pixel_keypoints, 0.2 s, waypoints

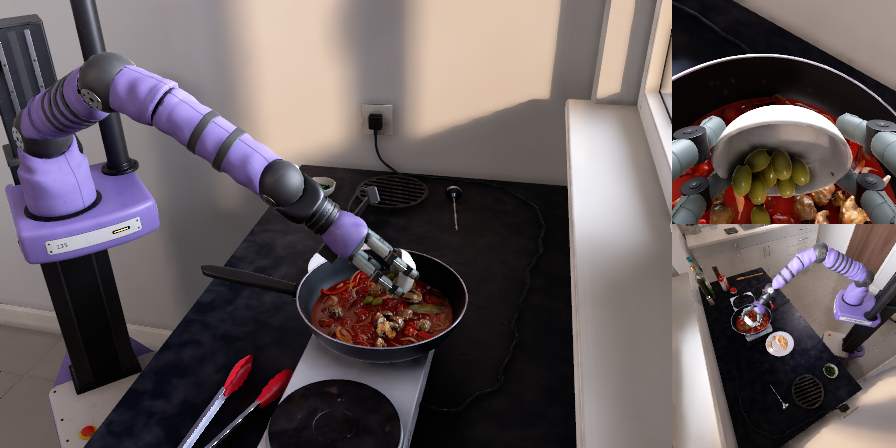R 106 86 1112, 78 60 18, 9 18 -98, 71, tips 19 -45 146, 18 42 146, -18 40 146, -18 -43 146. Camera 769, -4 -87 -49

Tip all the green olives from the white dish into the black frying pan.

R497517504555563493561580505t500505500i500488498m500488498r500515498
